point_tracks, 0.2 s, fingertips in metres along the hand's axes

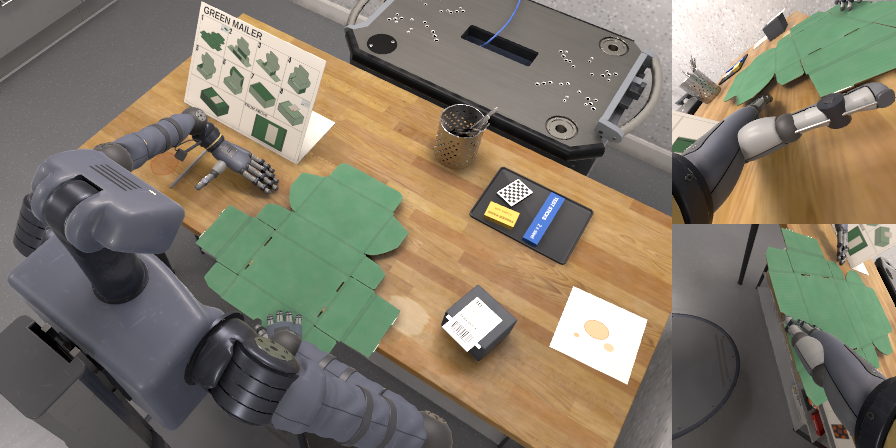R -126 302 1370, 3 69 73, -17 -71 68, 30, tips 55 104 74, 26 144 97, 3 154 101, -18 145 97, -40 123 85. L -261 -103 1670, 12 66 74, -90 -24 36, 96, tips 123 -3 32, 27 -144 97, 4 -153 102, -18 -145 97, -38 -123 85. Base. Camera 2063, 0 -55 -83
0: (274.3, 326.1, 1.283)
1: (280.9, 365.3, 1.353)
2: (278.5, 346.4, 1.387)
3 thumb: (0.055, 0.104, 0.074)
4 index: (0.026, 0.144, 0.097)
5 middle: (0.003, 0.154, 0.101)
6 ring: (-0.018, 0.145, 0.097)
7 little: (-0.040, 0.123, 0.085)
10: (230.2, 153.4, 1.581)
11: (223.5, 181.4, 1.691)
12: (258.8, 190.5, 1.649)
13 thumb: (0.123, -0.003, 0.032)
14 index: (0.027, -0.144, 0.097)
15 middle: (0.004, -0.153, 0.102)
16 ring: (-0.018, -0.145, 0.097)
17 little: (-0.038, -0.123, 0.085)
base: (0.000, 0.000, 0.000)

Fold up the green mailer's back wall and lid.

0: (272.3, 329.1, 1.294)
1: (278.8, 367.8, 1.364)
2: (276.6, 349.1, 1.398)
5 middle: (0.005, 0.153, 0.102)
6 ring: (-0.018, 0.144, 0.098)
10: (232.0, 154.8, 1.581)
11: (225.5, 182.9, 1.690)
12: (260.8, 191.8, 1.647)
13 thumb: (0.122, 0.000, 0.031)
17 little: (-0.038, -0.122, 0.086)
